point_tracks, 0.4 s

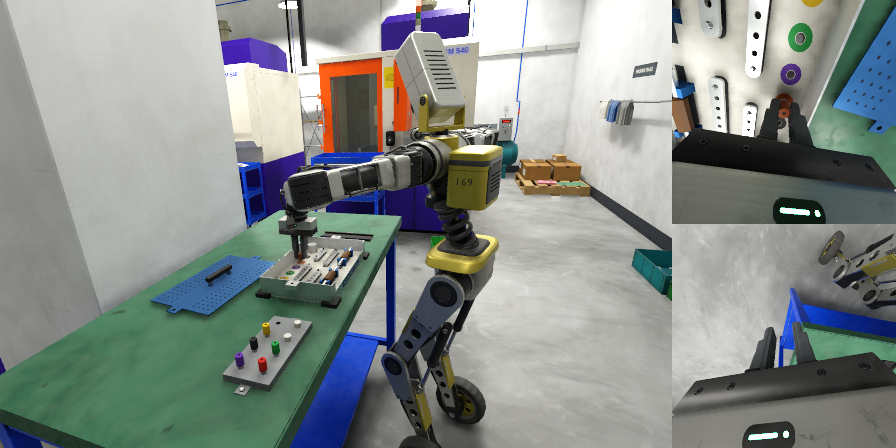R 365 -194 1568, 5 95 31, 9 31 -95, 24. L -113 98 1100, 5 95 32, -94 -6 33, 14. Base. Camera 478, -5 -95 -32
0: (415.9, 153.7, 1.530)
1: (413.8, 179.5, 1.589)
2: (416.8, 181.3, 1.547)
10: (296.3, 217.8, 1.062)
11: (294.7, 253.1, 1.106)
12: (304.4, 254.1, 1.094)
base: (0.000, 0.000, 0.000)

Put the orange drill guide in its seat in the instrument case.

0: (415.9, 153.7, 1.531)
1: (413.8, 179.5, 1.589)
2: (416.8, 181.3, 1.547)
10: (296.2, 218.8, 1.063)
11: (292.5, 253.9, 1.109)
12: (306.2, 255.3, 1.093)
